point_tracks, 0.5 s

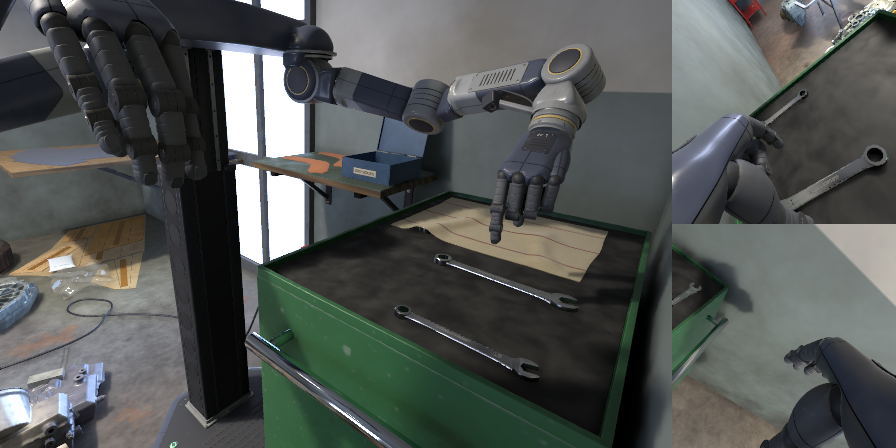R -144 -55 284, -3 94 35, 75 25 -61, 96, tips 15 -12 123, 21 106 124, 4 106 125, -13 107 122, -28 104 102. L 252 3 536, -3 94 35, 67 -24 70, 55, tips 15 1 125, 15 -94 125, 6 -44 74, -10 -41 66, -21 -39 60. Base. Camera 1233, 3 -94 -34
0: (121.2, -31.9, 0.242)
1: (118.6, 142.4, 0.319)
2: (185.6, 162.4, 0.248)
3: (0.015, -0.012, 0.123)
4: (0.021, 0.106, 0.124)
5: (0.004, 0.106, 0.125)
6: (-0.013, 0.107, 0.122)
7: (-0.028, 0.104, 0.102)
10: (524.7, 141.5, 0.494)
11: (515.9, 219.0, 0.562)
12: (498.2, 231.5, 0.509)
13: (0.015, 0.001, 0.125)
14: (0.015, -0.094, 0.125)
15: (0.006, -0.044, 0.074)
16: (-0.010, -0.041, 0.066)
17: (-0.021, -0.039, 0.060)
base: (0.000, 0.000, 0.000)

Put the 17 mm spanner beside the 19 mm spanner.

0: (120.7, -32.0, 0.242)
1: (118.4, 142.4, 0.319)
2: (185.3, 162.4, 0.248)
10: (523.2, 151.6, 0.499)
11: (511.4, 229.8, 0.556)
12: (500.8, 237.7, 0.524)
13: (0.017, -0.019, 0.107)
14: (0.017, -0.070, 0.108)
15: (0.006, -0.043, 0.075)
17: (-0.020, -0.038, 0.060)
